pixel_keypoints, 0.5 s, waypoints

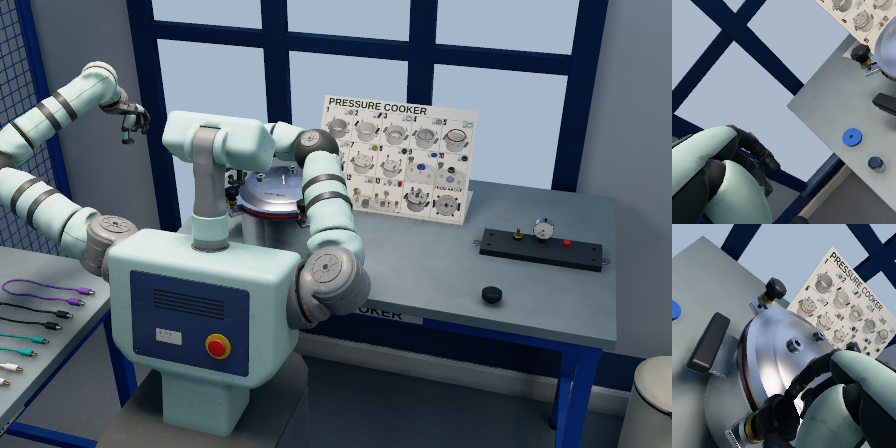R -246 -73 1831, 1 85 52, 67 -40 63, 20, tips 12 17 91, 14 62 92, 5 37 53. L -469 -200 1843, 1 85 52, -31 49 -81, 28, tips 13 -11 91, 13 -67 92, 6 -37 62. Base. Camera 1924, -1 -85 -52

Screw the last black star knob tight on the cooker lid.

R391384501395460496397446505t501497500i499503500m500500505 L296301500298378500309366500t501500500i500500500m500500500 B500500500
